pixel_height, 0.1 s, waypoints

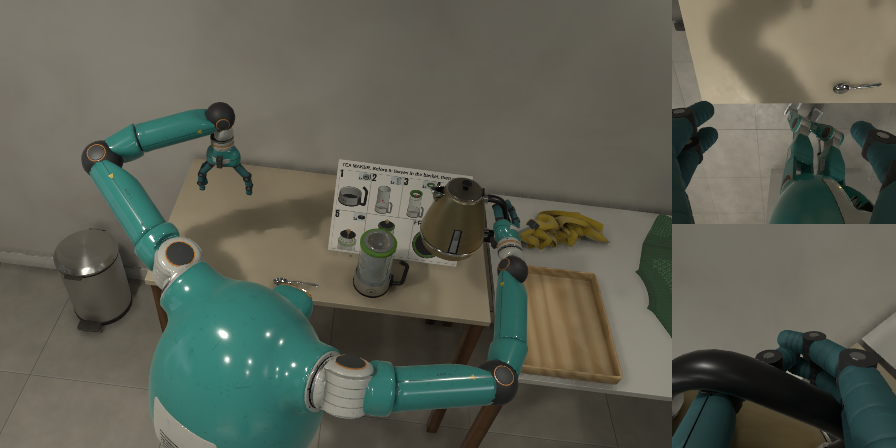R 531 1091 1143, 10 2 99, 72 68 -9, 0, tips 0 4 141, 12 3 144, -12 9 144. L -219 1136 1205, 0 100 0, 99 0 -15, 111, tips 0 64 145, 12 -63 146, -12 -63 146. Base. Camera 1469, 5 72 69, 100 -7 0

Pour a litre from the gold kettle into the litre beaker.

R502203385499500509500t500518488i500483490m500482492 L224186333500500500501t500500500i500499500m500500500 B505492502
